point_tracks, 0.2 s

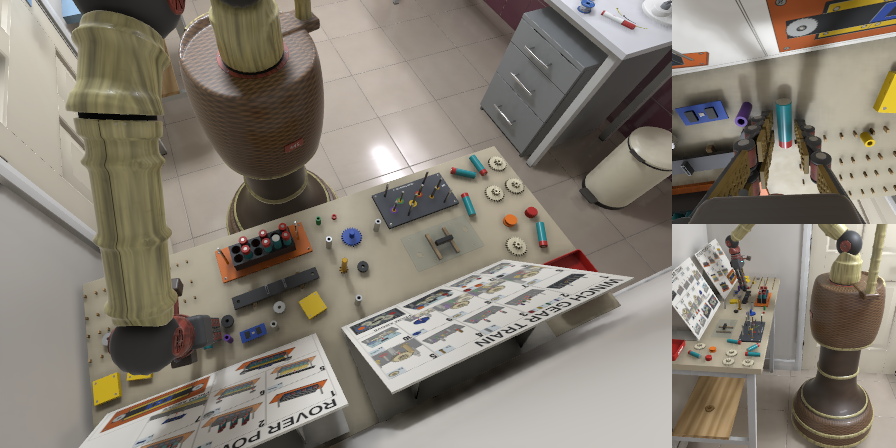R -269 223 725, -8 25 96, -97 20 -14, 25. Base. Camera 774, 2 -48 -88
0: (185.5, 334.6, 0.610)
1: (215.7, 328.9, 0.728)
2: (193.2, 334.3, 0.722)
base: (0.000, 0.000, 0.000)

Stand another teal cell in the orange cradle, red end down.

0: (185.4, 334.6, 0.610)
1: (209.5, 330.4, 0.727)
2: (199.2, 332.9, 0.724)
